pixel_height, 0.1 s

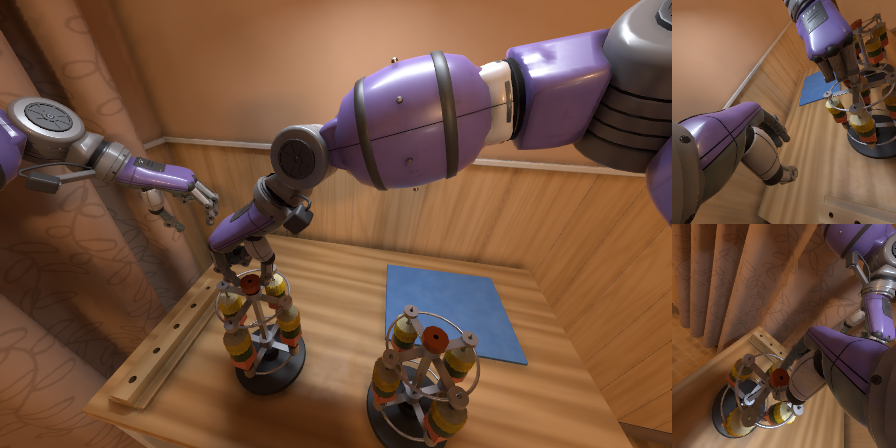R -137 291 267, 0 100 0, -100 0 4, 15, tips 13 25 125, 16 67 126, 7 44 70, -10 41 63. L -276 267 394, 10 99 13, -92 14 -36, 39, tips 15 -20 124, 24 -74 125, 7 -74 125, -10 -40 66. Base. Camera 529, 0 57 82, 100 0 0

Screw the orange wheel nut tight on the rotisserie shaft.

R248278238500500500501t502498500i498503500m500500500r500500500 L193221262500500500501t500500500i500501500m500500500r500500500 B500500500
